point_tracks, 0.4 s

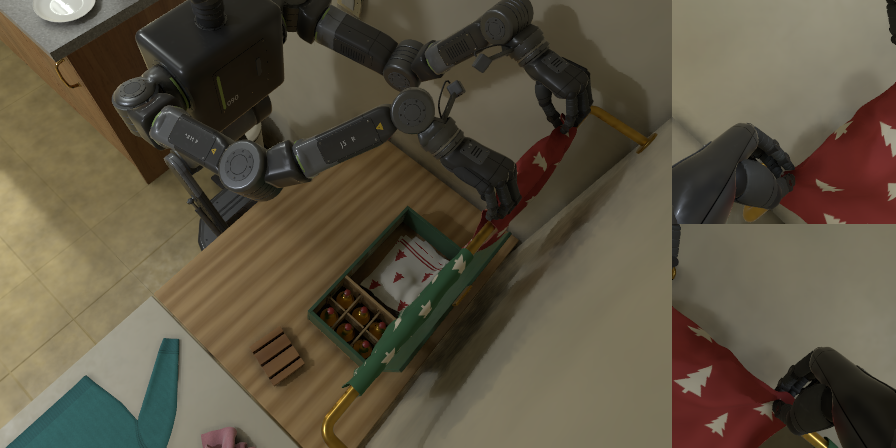R 279 -36 775, 37 69 62, 73 20 -66, 0, tips 15 40 123, 21 54 125, 4 56 125, -12 55 121, -28 53 109. L 430 -189 855, 37 69 62, -57 -36 74, 0, tips 16 -42 123, 21 -56 125, 4 -54 124, -13 -52 121, -28 -53 109. Base. Camera 2052, 7 -41 -91
0: (485.6, 146.5, 0.701)
1: (491.2, 200.9, 0.782)
2: (502.5, 202.9, 0.769)
3: (0.015, 0.040, 0.123)
4: (0.021, 0.054, 0.125)
5: (0.004, 0.056, 0.125)
6: (-0.012, 0.055, 0.121)
7: (-0.028, 0.053, 0.109)
10: (556.9, 66.3, 0.780)
11: (555.9, 122.7, 0.862)
12: (565.8, 124.7, 0.847)
13: (0.016, -0.042, 0.123)
14: (0.021, -0.056, 0.125)
15: (0.004, -0.054, 0.124)
16: (-0.013, -0.052, 0.121)
17: (-0.028, -0.053, 0.109)
base: (0.000, 0.000, 0.000)

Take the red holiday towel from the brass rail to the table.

0: (484.7, 143.1, 0.697)
1: (490.4, 198.1, 0.778)
2: (501.6, 200.1, 0.765)
3: (0.016, 0.047, 0.121)
4: (0.021, 0.049, 0.123)
5: (0.004, 0.054, 0.124)
6: (-0.013, 0.055, 0.121)
7: (-0.028, 0.052, 0.109)
10: (557.2, 63.5, 0.776)
11: (556.1, 120.3, 0.858)
12: (566.1, 122.4, 0.843)
13: (0.016, -0.049, 0.120)
14: (0.021, -0.051, 0.123)
15: (0.004, -0.053, 0.124)
16: (-0.013, -0.053, 0.121)
